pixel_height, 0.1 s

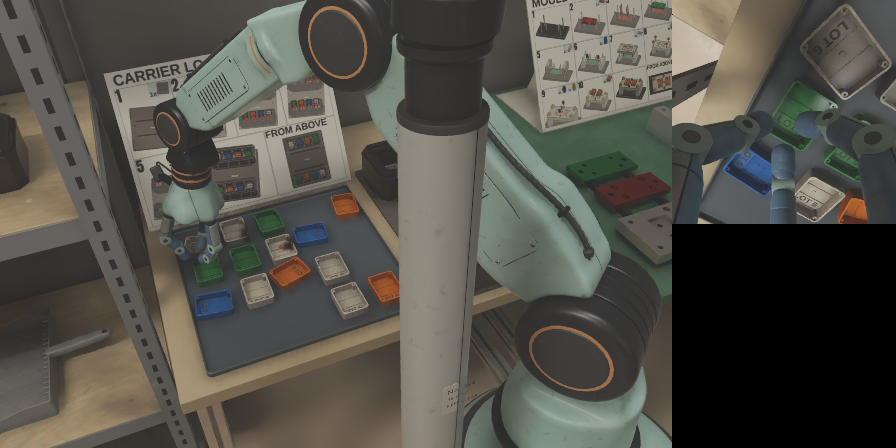R -254 680 700, -13 99 -5, 93 14 35, 19, tips 0 -17 147, 15 9 147, -15 8 146. Base. Camera 744, -2 67 75, 100 2 0

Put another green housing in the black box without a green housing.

R194257050500500501500i500499500m500500500
